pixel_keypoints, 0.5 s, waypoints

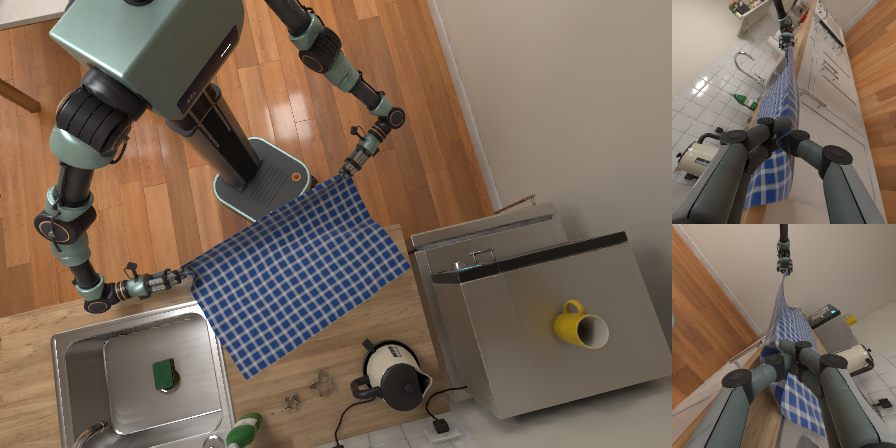R -492 156 1142, 93 -28 25, 34 33 -88, 0, tips 0 4 142, 12 2 147, -12 5 147. L 29 -173 1199, -66 75 4, -31 -32 89, 0, tips 0 3 144, 12 0 144, -12 -3 147. Camera 1225, 0 -17 -99

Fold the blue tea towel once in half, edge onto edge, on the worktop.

R304573531344558530344562531t500526480i500474483m500473483 L525373529502413529504414529t500469477i500522486m500528483
